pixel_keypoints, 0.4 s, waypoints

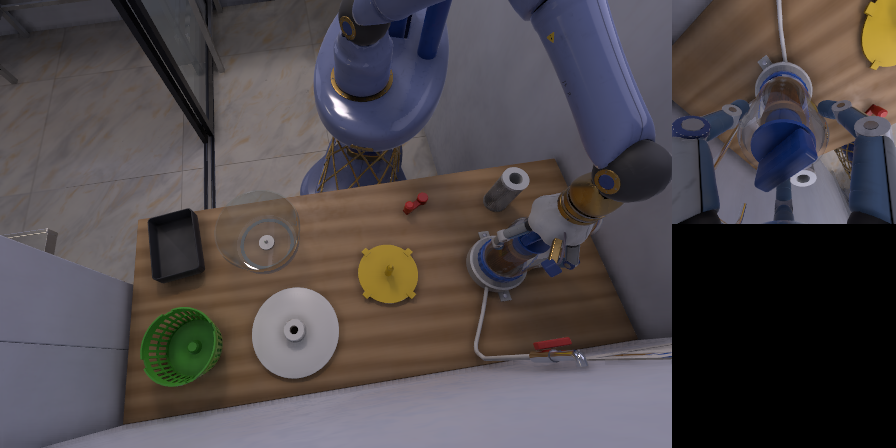R 356 33 640, 3 38 92, -57 -75 32, 85, tips 0 -52 147, 44 25 147, -42 24 147. Base. Camera 772, -3 -38 -93

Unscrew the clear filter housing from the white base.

R727485502708549508669500496t500523496i470482492m528484492 B500500500
